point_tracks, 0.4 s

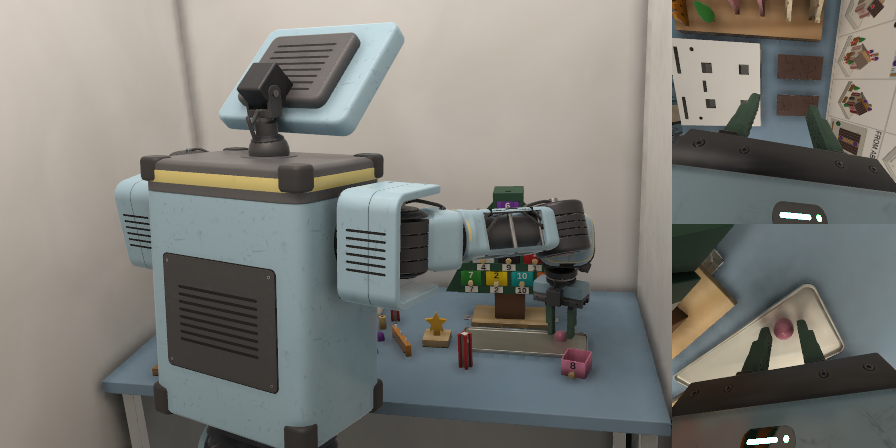R 509 241 1640, 9 95 28, 77 11 -62, 34. L -95 93 1731, -20 89 40, 44 -28 85, 62. Base. Camera 765, -8 -96 -28
0: (560.1, 280.3, 1.606)
1: (548.5, 327.3, 1.657)
2: (571.8, 332.2, 1.623)
10: (304.8, 217.1, 1.683)
11: (303.5, 256.5, 1.766)
12: (286.9, 267.9, 1.697)
base: (0.000, 0.000, 0.000)

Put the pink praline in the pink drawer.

0: (560.0, 283.3, 1.607)
1: (548.4, 330.2, 1.658)
2: (571.7, 335.2, 1.624)
10: (304.8, 217.1, 1.684)
11: (303.5, 256.6, 1.767)
12: (286.9, 267.9, 1.697)
